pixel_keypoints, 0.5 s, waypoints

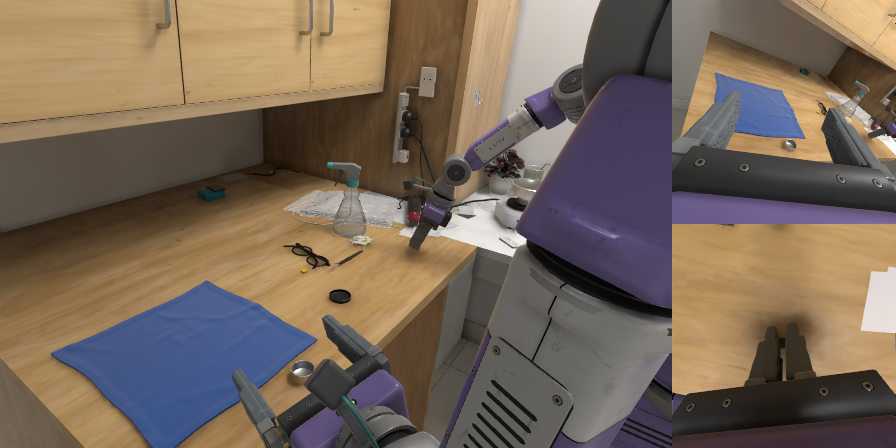R 212 49 1162, -37 81 45, 26 -37 89, 11. L -45 134 439, -54 -29 79, 81 -42 41, 94. Camera 1279, 4 -92 -40

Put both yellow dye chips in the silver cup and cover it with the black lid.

R588458382564524390566519384 L525819499
